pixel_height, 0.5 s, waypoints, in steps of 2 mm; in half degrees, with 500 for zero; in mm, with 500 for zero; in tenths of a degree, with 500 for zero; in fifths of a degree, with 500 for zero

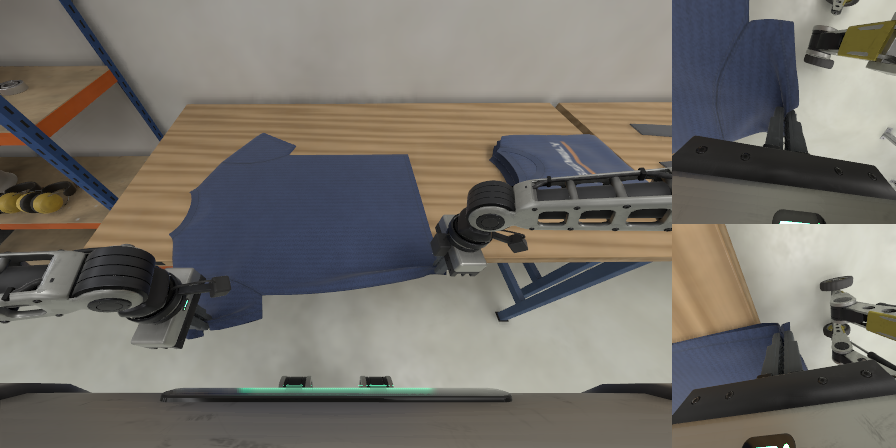R 234 477 223, 0 100 -1, 0 -1 -100, 4. L -252 461 103, 0 100 -1, 0 -1 -100, 4. Base. Head 0 54. Camera 1314, 0 81 58, 100 0 0

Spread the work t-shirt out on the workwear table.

R441260426494500500497 L193305449493500500503 B500500500
